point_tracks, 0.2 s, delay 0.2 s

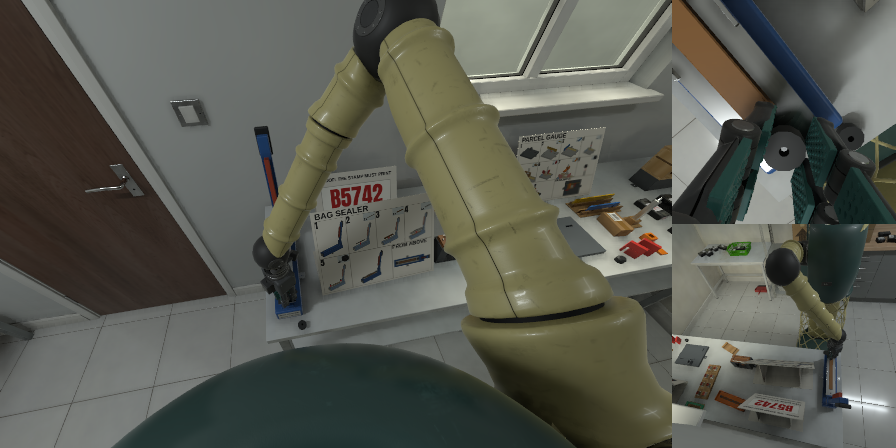R -155 218 795, 0 66 75, 71 53 -47, 24. Base. Head -8 49. Camera 848, 0 -65 -76
0: (278.0, 274.1, 0.705)
1: (280.2, 289.6, 0.806)
2: (288.9, 299.0, 0.785)
base: (0.000, 0.000, 0.000)
head: (-0.132, 0.856)

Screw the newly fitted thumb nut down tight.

0: (277.6, 273.7, 0.704)
1: (279.2, 287.5, 0.808)
2: (289.3, 300.5, 0.780)
head: (-0.134, 0.854)
